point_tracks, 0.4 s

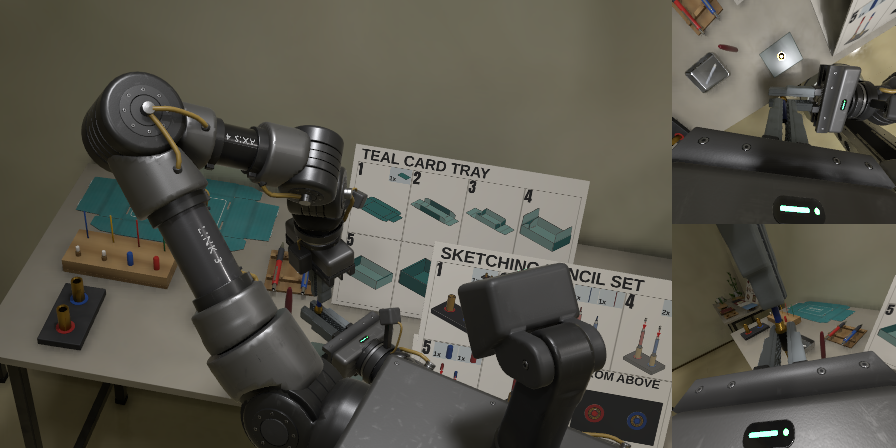R -37 138 1419, -72 -50 49, 69 -42 59, 10. L -22 101 1378, 1 71 71, 59 57 -58, 6. Base. Camera 1950, 9 -76 -65
0: (368.0, 354.5, 1.360)
1: (304.7, 315.6, 1.410)
2: (318.1, 306.6, 1.428)
10: (318.1, 234.5, 1.293)
11: (325.3, 295.0, 1.370)
12: (315.3, 284.6, 1.385)
base: (0.000, 0.000, 0.000)

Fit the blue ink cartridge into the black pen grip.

0: (368.0, 354.0, 1.360)
1: (305.5, 314.6, 1.411)
2: (317.4, 306.6, 1.426)
10: (317.9, 236.7, 1.295)
11: (324.7, 296.7, 1.373)
12: (315.5, 287.1, 1.387)
